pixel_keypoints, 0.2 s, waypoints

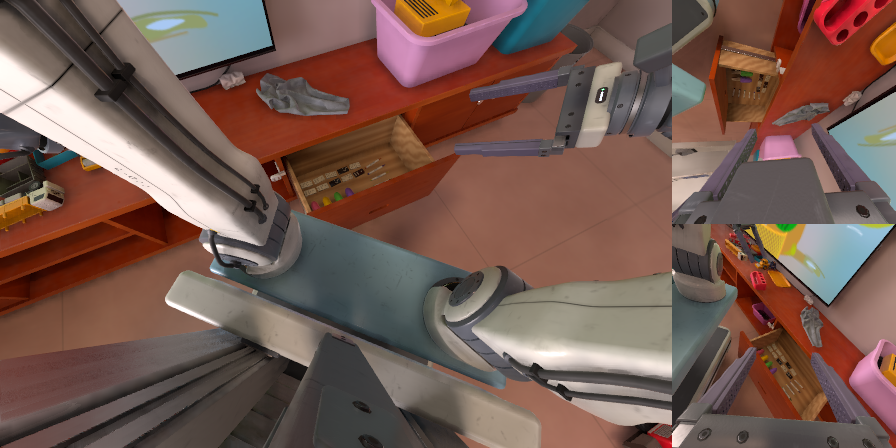R 207 -157 342, -72 -18 67, 30 -95 7, 80. L -293 -169 417, 42 -28 86, -75 -64 16, 80. Camera 818, 0 -36 -93

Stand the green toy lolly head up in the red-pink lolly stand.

R748326500 L296351626358343594382395594
